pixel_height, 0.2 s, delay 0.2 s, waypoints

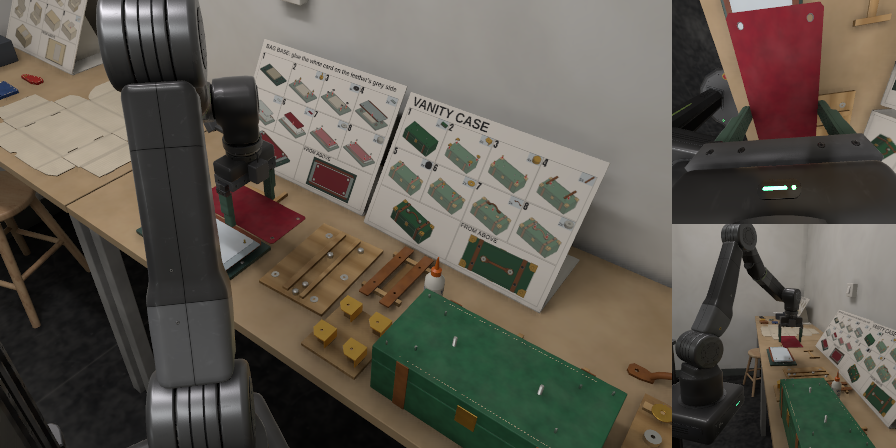R -165 686 885, 0 100 -1, 63 0 78, 95. Base. Camera 834, 0 64 77, 100 0 0

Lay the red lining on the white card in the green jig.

R215210099501499500492 B500500500
